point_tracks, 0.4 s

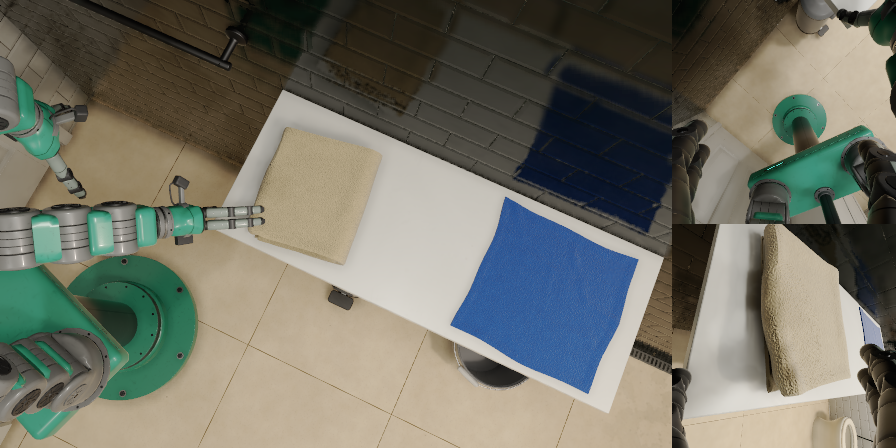R -200 -22 1116, 75 -12 65, 66 8 -75, 126, tips 0 -88 138, 12 74 147, -12 74 147. L -463 -126 970, 0 20 98, 28 94 -19, 126, tips 0 75 145, 12 -74 147, -12 -74 147. Camera 2175, 0 -20 -98
0: (179.8, 219.1, 1.038)
1: (217.2, 209.6, 1.170)
2: (255.5, 214.7, 1.061)
3: (0.000, -0.088, 0.138)
4: (0.012, 0.074, 0.147)
5: (-0.012, 0.074, 0.147)
10: (33.6, 125.6, 0.853)
11: (77.9, 189.9, 0.956)
12: (62.3, 113.2, 0.984)
13: (0.000, 0.075, 0.145)
14: (0.012, -0.074, 0.147)
15: (-0.012, -0.074, 0.147)

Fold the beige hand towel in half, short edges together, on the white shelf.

0: (168.6, 230.3, 0.969)
1: (196.2, 214.8, 1.106)
2: (248.0, 226.8, 1.021)
3: (0.000, -0.076, 0.145)
5: (-0.012, 0.074, 0.146)
10: (33.5, 125.7, 0.853)
11: (78.0, 190.0, 0.956)
12: (62.3, 113.3, 0.984)
